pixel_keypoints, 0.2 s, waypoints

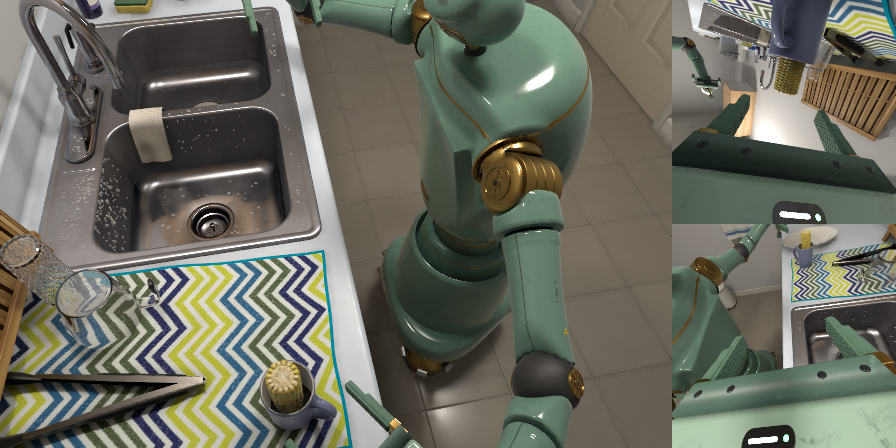R -92 -372 888, 23 97 -5, -96 22 -18, 110. L -13 244 597, -68 -52 52, -72 56 -40, 90. Camera 976, 0 -58 -82

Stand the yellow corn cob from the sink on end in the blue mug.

R435124500 L577892435464850440531751444
